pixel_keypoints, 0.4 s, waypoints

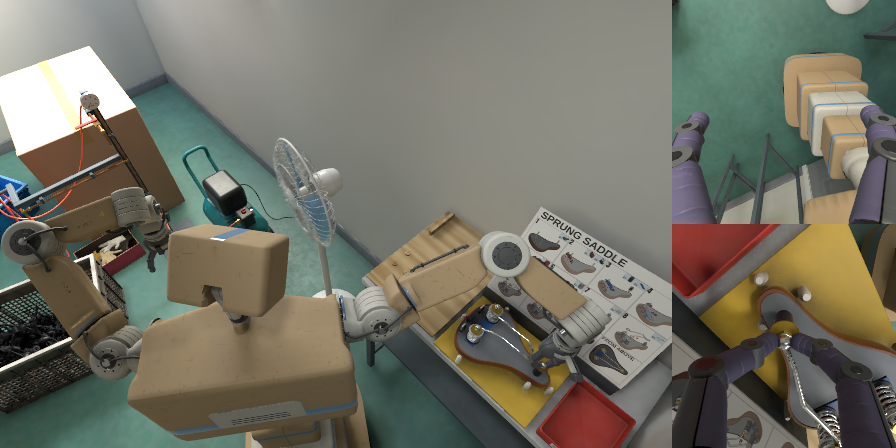R 544 366 1050, 6 63 77, -100 7 3, 9, tips 0 -13 146, 0 13 147. L -455 118 1158, 6 63 77, 99 -14 3, 126, tips 0 75 146, 0 -74 147. Base. Camera 1203, -7 -63 -77

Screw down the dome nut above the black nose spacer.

R723680500709712496702703505t500505498i500491496 L325522500367554500317565500 B500500500
